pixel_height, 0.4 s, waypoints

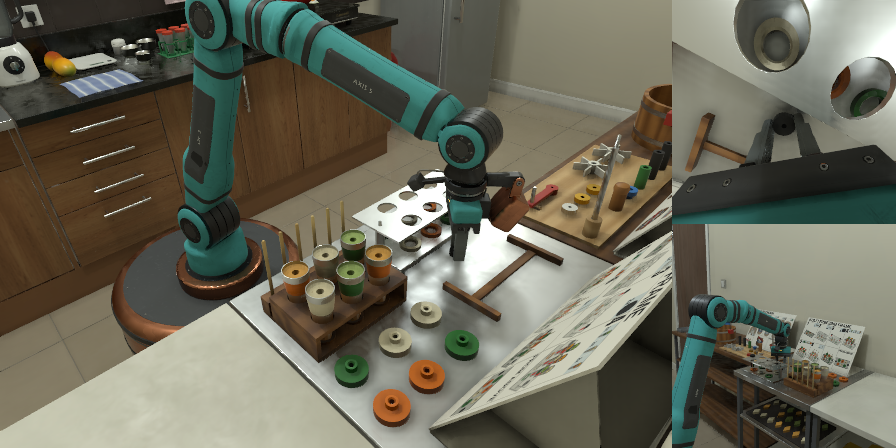R 200 553 710, 0 100 0, 9 0 100, 29. Camera 570, -3 56 83, 100 5 0

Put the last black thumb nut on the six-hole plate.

R458237042499500500471
